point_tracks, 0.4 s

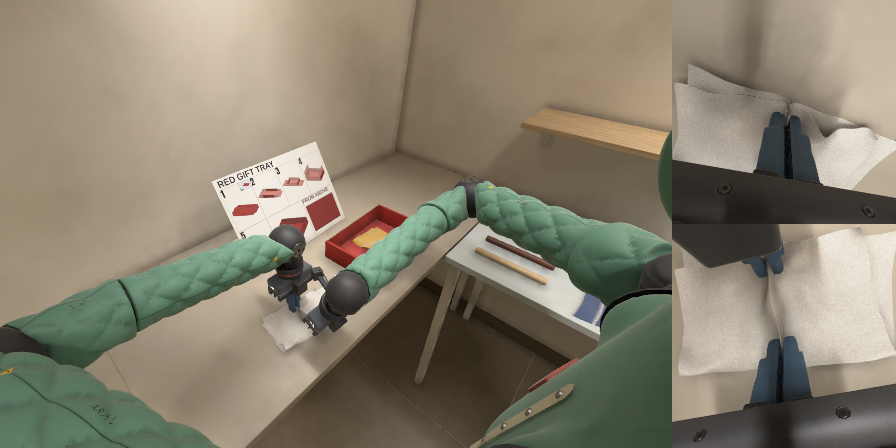R -52 252 824, -36 54 76, 68 -41 61, 2. L -112 219 872, 1 84 55, 69 -41 60, 3. Base. Camera 701, 3 -82 -58
0: (331.0, 306.6, 0.732)
1: (311.4, 325.5, 0.817)
2: (317.7, 320.3, 0.831)
10: (289.1, 271.0, 0.806)
11: (296.4, 302.5, 0.879)
12: (289.8, 307.3, 0.865)
base: (0.000, 0.000, 0.000)

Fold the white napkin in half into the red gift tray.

0: (331.1, 303.4, 0.726)
1: (311.5, 322.8, 0.811)
2: (317.7, 317.7, 0.824)
10: (288.5, 267.7, 0.800)
11: (295.9, 299.8, 0.873)
12: (289.3, 304.5, 0.860)
